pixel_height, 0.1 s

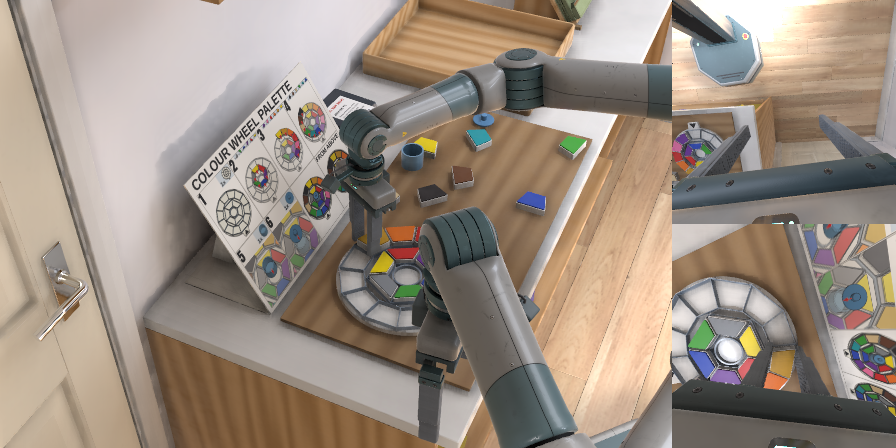R 24 1251 1288, 0 100 0, -55 0 83, 40. L 114 968 724, 0 100 0, -38 0 -93, 128. Base. Camera 1302, -2 68 73, 100 3 0

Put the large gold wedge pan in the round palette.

R365243044500500500491 L445388333 B500500500
